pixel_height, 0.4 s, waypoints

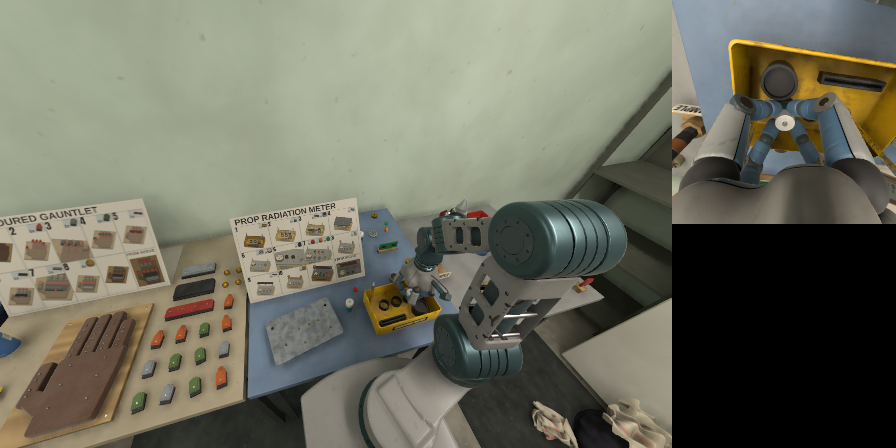R 250 676 393, 0 100 0, -93 -1 36, 19, tips 0 -17 157, 19 0 156, 0 21 157, -19 0 157. Base. Camera 727, 0 68 74, 100 0 0

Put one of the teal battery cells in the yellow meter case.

R410292051500500500490t500500499i500500499m500500501r500500501 B500500500
